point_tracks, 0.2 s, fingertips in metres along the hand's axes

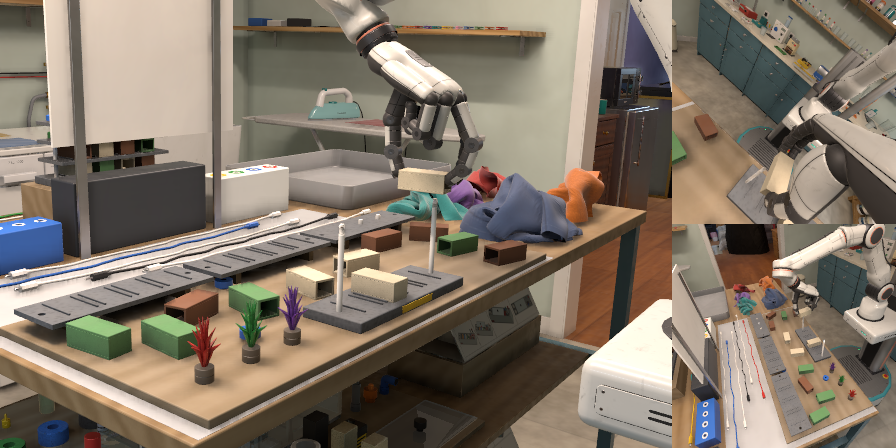R 137 -85 1188, -3 97 24, 89 14 -44, 69, tips 22 23 176, 33 113 178, 9 113 178, -15 61 79, -31 59 72. Base. Camera 1233, 3 -97 -23
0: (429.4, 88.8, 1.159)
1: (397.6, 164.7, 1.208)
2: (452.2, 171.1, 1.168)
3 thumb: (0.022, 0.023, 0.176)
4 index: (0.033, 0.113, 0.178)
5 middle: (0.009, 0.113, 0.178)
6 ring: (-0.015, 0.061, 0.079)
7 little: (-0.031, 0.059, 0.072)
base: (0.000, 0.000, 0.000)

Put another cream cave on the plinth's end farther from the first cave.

0: (426.3, 101.5, 1.155)
1: (399.7, 177.5, 1.203)
2: (443.6, 183.7, 1.164)
3 thumb: (0.023, 0.042, 0.174)
4 index: (0.033, 0.102, 0.177)
5 middle: (0.008, 0.103, 0.176)
7 little: (-0.030, 0.059, 0.072)
